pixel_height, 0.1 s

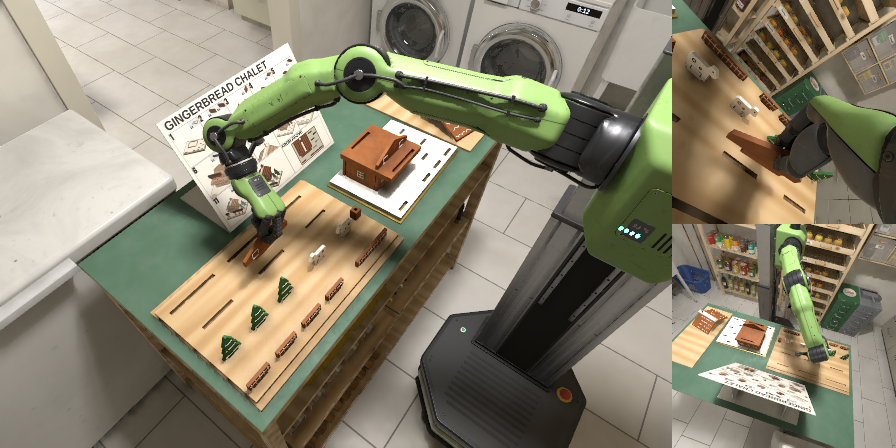R -154 711 539, -16 96 -23, 79 -1 -61, 4, tips 15 35 125, 24 53 126, 6 54 125, -10 42 57. Base. Camera 836, -1 78 62, 100 1 0

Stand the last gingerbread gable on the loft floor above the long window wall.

R264226148500500501496t501512496i498493497m500496498r500500499
